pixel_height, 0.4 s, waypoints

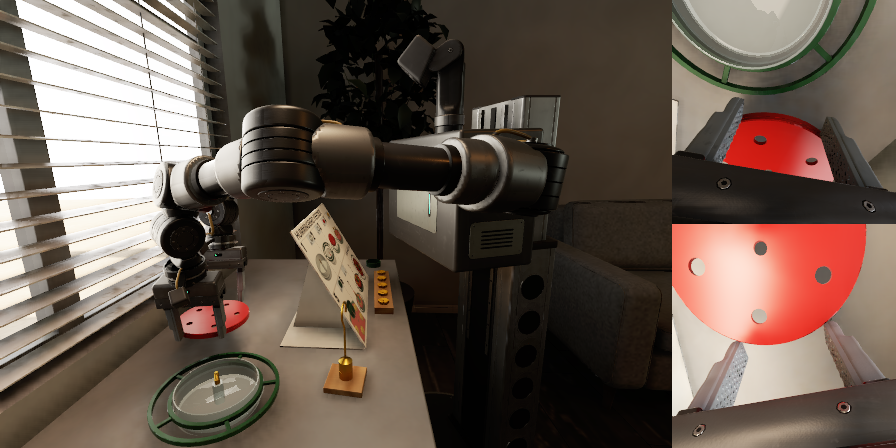R -283 320 709, 1 99 -17, -100 0 -5, 70. L -274 320 554, -1 99 17, -100 0 -6, 71. Base. Camera 410, -1 20 98, 100 3 0

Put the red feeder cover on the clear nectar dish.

R223296090499500500499 L200330091501500500499 B500500505
